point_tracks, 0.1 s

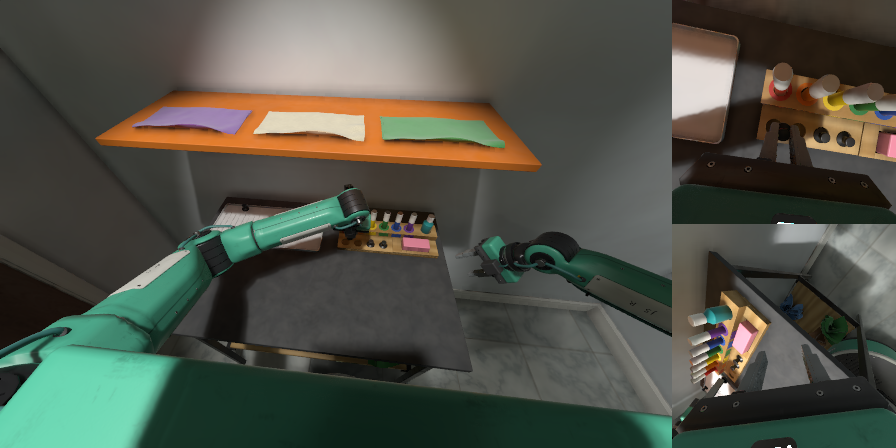R 385 119 659, -31 28 91, 55 83 -7, 50. L 50 30 770, 3 36 93, 99 8 -7, 16. Base. Head 6 49. Camera 669, 0 -66 -75
0: (507.2, 257.5, 0.550)
1: (459.0, 253.2, 0.661)
2: (473.1, 273.5, 0.656)
10: (350.9, 218.4, 0.658)
11: (354.9, 232.0, 0.769)
12: (344.5, 231.2, 0.771)
base: (0.000, 0.000, 0.000)
head: (0.100, 0.849)

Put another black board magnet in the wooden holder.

0: (507.3, 257.5, 0.550)
1: (459.1, 253.2, 0.661)
2: (473.1, 273.5, 0.656)
10: (359.6, 220.3, 0.662)
11: (361.9, 233.5, 0.773)
12: (352.5, 232.8, 0.775)
